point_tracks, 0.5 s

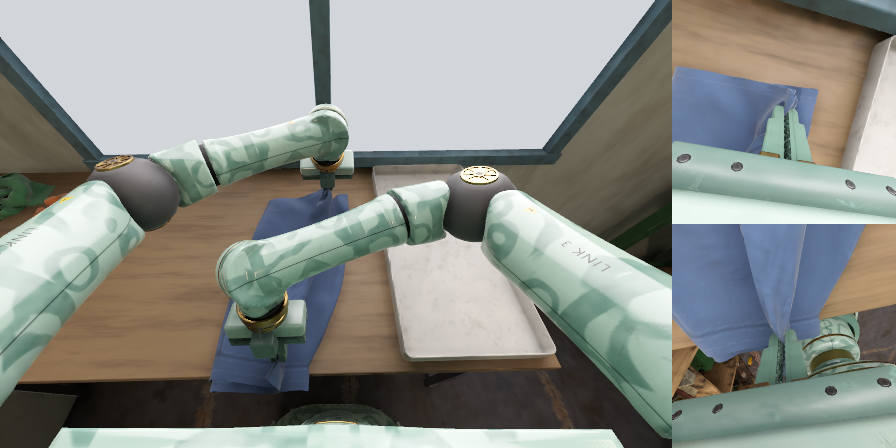R -101 226 435, 1 80 60, 100 -3 2, 5. L -20 -100 632, -2 29 96, 100 -2 2, 3. Base. Head 0 52. Camera 1321, 0 -62 -79
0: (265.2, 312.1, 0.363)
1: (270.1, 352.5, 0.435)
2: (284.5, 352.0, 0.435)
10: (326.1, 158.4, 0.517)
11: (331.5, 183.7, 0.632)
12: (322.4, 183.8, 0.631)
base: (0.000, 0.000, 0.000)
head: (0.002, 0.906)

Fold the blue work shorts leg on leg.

0: (274.2, 317.9, 0.381)
1: (277.9, 355.8, 0.453)
2: (291.1, 355.3, 0.453)
10: (335.8, 183.0, 0.566)
11: (338.7, 200.5, 0.683)
12: (331.4, 200.6, 0.682)
